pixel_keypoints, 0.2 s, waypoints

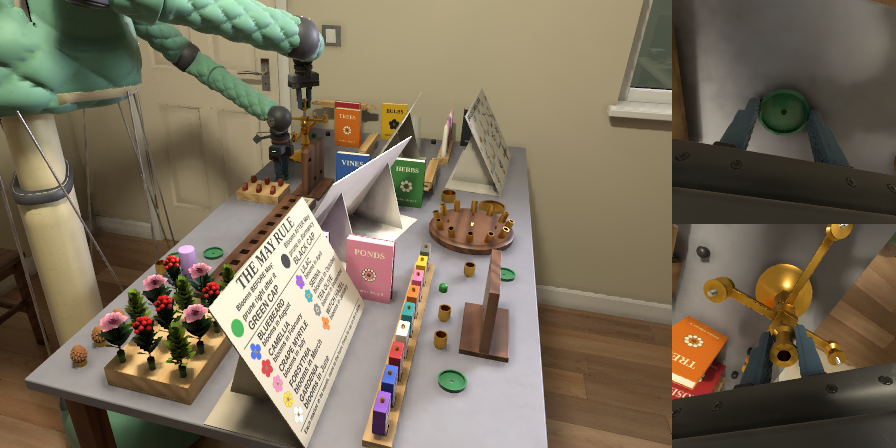R -122 -456 2002, 0 88 47, -88 22 -42, 25. L -198 -183 1907, 0 88 47, 29 -45 85, 54. Base. Camera 750, 0 -88 -47

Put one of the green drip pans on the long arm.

R467279502472325501464327503 L444378501448420498443429503 B500500500
